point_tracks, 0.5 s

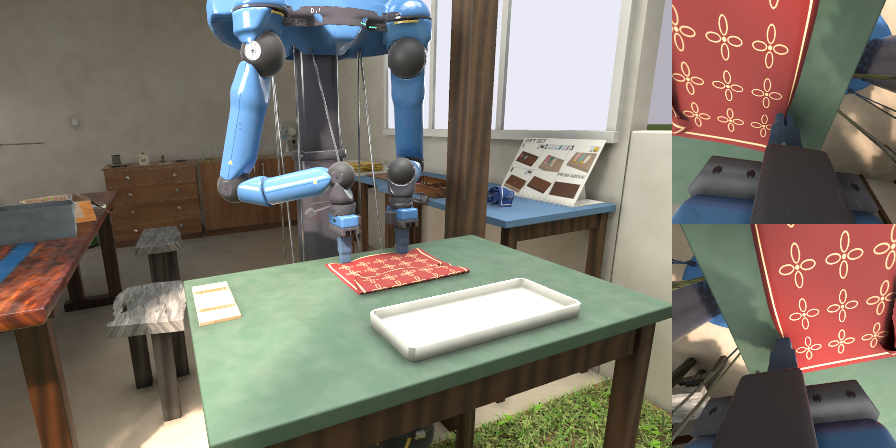R 24 93 1135, 5 98 20, 37 17 -91, 0. L 190 73 1197, 4 98 20, -36 -17 92, 2. Base. Camera 377, -3 -97 -24
0: (341.9, 213.9, 1.111)
1: (342.6, 256.4, 1.144)
2: (345.4, 258.2, 1.126)
10: (400.7, 207.0, 1.174)
11: (399.3, 247.5, 1.207)
12: (403.1, 249.2, 1.187)
base: (0.000, 0.000, 0.000)

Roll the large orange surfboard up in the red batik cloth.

0: (342.2, 211.5, 1.107)
1: (342.4, 253.9, 1.143)
2: (345.5, 255.9, 1.124)
10: (400.9, 208.1, 1.174)
11: (399.5, 248.5, 1.208)
12: (403.5, 250.2, 1.188)
